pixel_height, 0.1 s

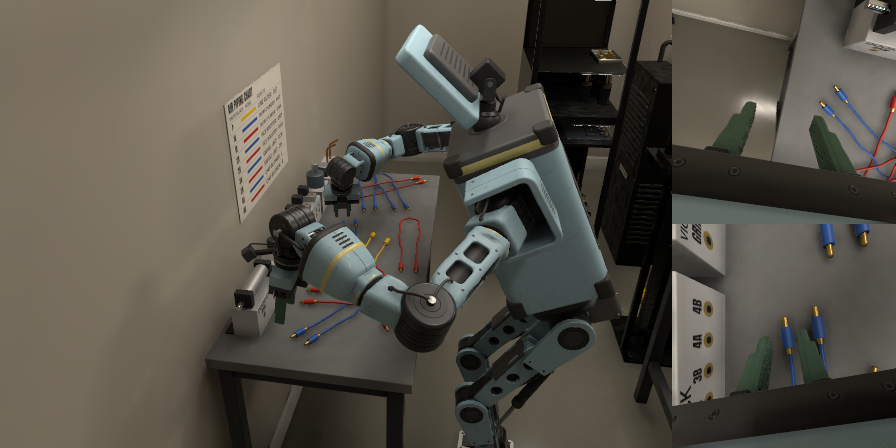R -13 859 1644, -1 90 43, 100 0 2, 28. L -139 727 959, -16 99 4, 24 0 97, 60. Base. Camera 916, -2 48 88, 100 4 0

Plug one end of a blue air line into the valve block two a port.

R342213051500502500500
